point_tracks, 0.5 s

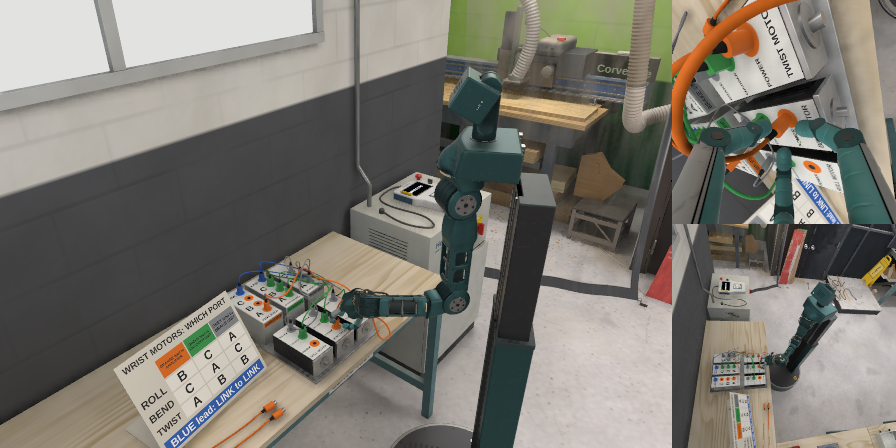R 16 326 1753, -42 57 71, -16 72 -67, 32, tips 0 -25 153, 21 12 152, -21 12 152. Base. Camera 1252, -2 -88 -48
0: (355.3, 302.4, 1.668)
1: (340.9, 312.1, 1.771)
2: (338.5, 325.0, 1.736)
3: (0.000, -0.025, 0.153)
4: (0.021, 0.012, 0.152)
5: (-0.021, 0.012, 0.152)
base: (0.000, 0.000, 0.000)

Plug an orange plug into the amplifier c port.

0: (362.0, 304.5, 1.637)
1: (346.8, 314.3, 1.740)
2: (344.5, 327.5, 1.705)
3: (0.000, -0.024, 0.153)
4: (0.020, 0.012, 0.152)
5: (-0.021, 0.013, 0.152)
base: (0.000, 0.000, 0.001)
